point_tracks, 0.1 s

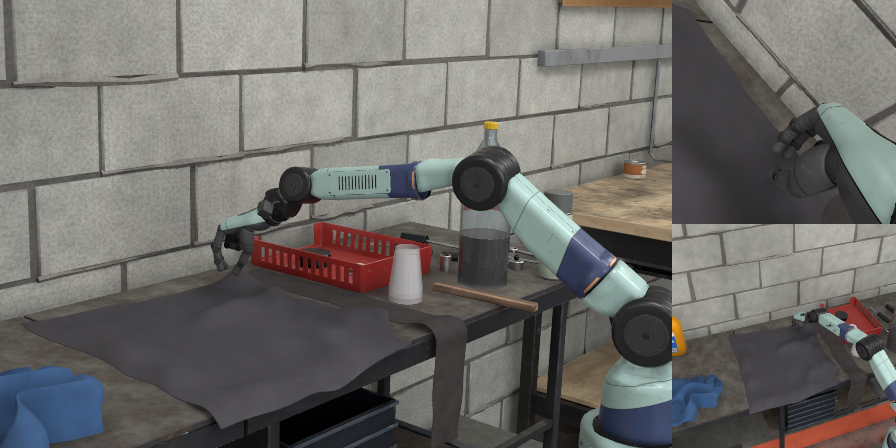R -217 86 2100, -21 93 30, -91 -30 28, 15, tips 15 32 125, 23 62 126, 6 61 126, -10 40 66, -21 39 60. Camera 1524, 2 -98 -22
0: (239.6, 210.2, 2.064)
1: (236.3, 267.9, 2.095)
2: (221.1, 262.6, 2.105)
3: (0.015, 0.032, 0.125)
4: (0.023, 0.062, 0.126)
5: (0.006, 0.061, 0.126)
6: (-0.010, 0.040, 0.066)
7: (-0.021, 0.039, 0.060)

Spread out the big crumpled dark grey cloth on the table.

0: (241.3, 223.6, 2.090)
1: (237.9, 280.6, 2.120)
2: (223.0, 275.0, 2.132)
3: (0.015, 0.031, 0.125)
4: (0.023, 0.061, 0.126)
7: (-0.021, 0.040, 0.059)
